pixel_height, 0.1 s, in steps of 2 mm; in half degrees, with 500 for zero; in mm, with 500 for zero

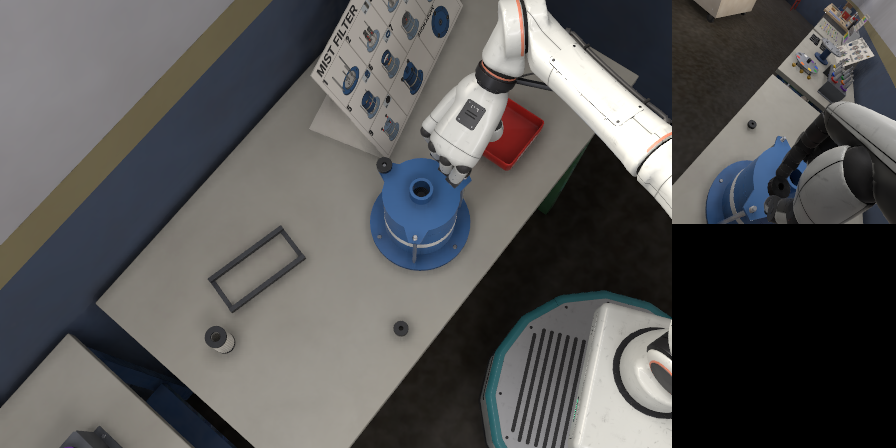R 117 1200 496, -3 100 1, -62 -1 -78, 12, tips 21 43 176, 22 88 178, 9 64 89, -14 61 79, -31 60 72. Camera 2308, -9 95 31, 100 9 0

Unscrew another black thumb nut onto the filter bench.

R453184557500505500488t502515496i502485496m500500500r499500500l501500500
